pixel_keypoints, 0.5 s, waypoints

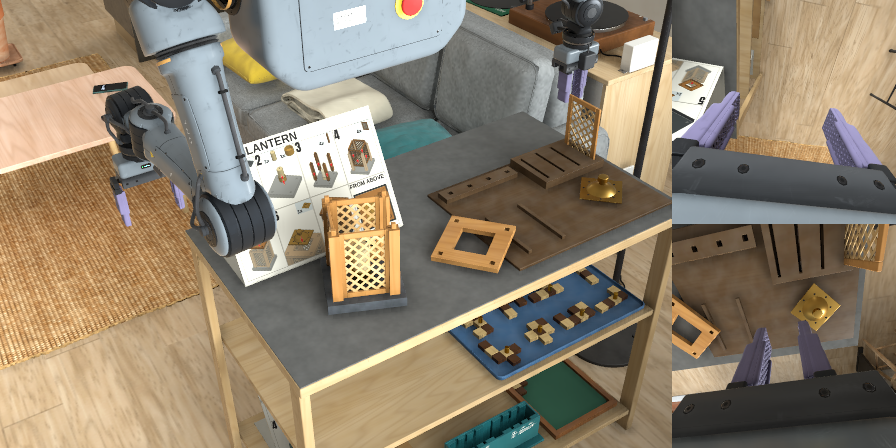R 548 -305 1859, 5 81 58, 86 -33 38, 33. L -345 -29 1497, 5 81 59, -87 32 -36, 94. Base. Camera 1966, -5 -81 -59

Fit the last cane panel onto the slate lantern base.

R738232500722309499741299500 L306399503 B500500500
